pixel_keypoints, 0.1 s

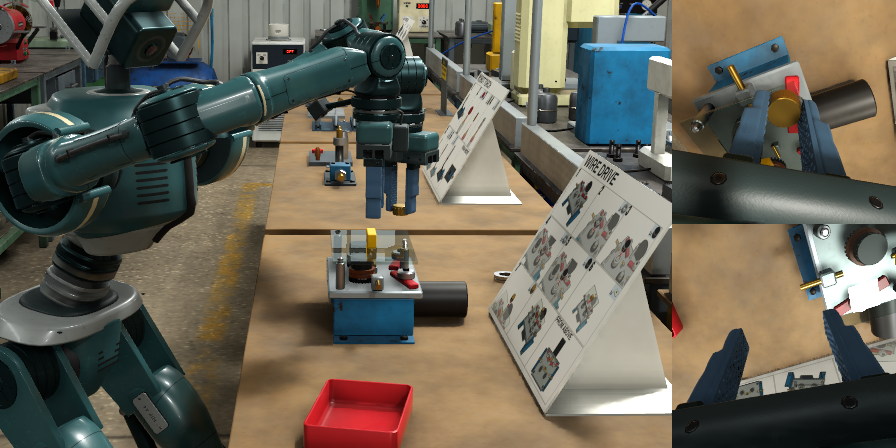R 55 -28 1576, -1 97 23, 9 -22 97, 62. L 106 -32 1821, -1 97 23, 84 13 -53, 25. Base. Camera 554, 1 -97 -23

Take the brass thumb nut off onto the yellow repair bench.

R538345529535476530537459529 L564364527566471530558468524 B500500500
